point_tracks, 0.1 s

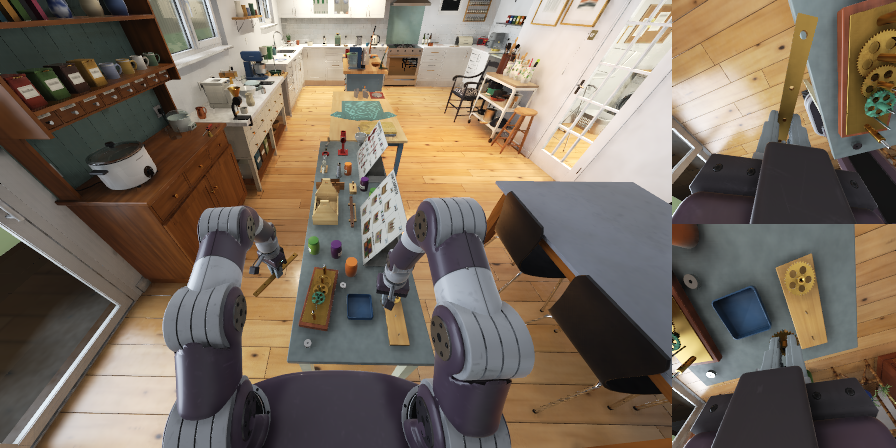R 177 263 776, -1 72 70, 99 12 -11, 11. L -231 189 872, 0 72 70, 83 39 -40, 18. Base. Camera 868, 0 -72 -70
0: (392.6, 280.1, 0.693)
1: (381.6, 298.2, 0.778)
2: (390.7, 299.6, 0.774)
10: (269.5, 252.1, 0.789)
11: (279.3, 273.7, 0.865)
12: (272.2, 269.2, 0.880)
base: (0.000, 0.000, 0.000)

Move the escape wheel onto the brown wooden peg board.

0: (402.5, 283.5, 0.701)
1: (391.5, 301.0, 0.786)
2: (399.2, 302.2, 0.783)
10: (269.5, 252.0, 0.788)
11: (278.3, 273.0, 0.866)
12: (273.3, 269.7, 0.877)
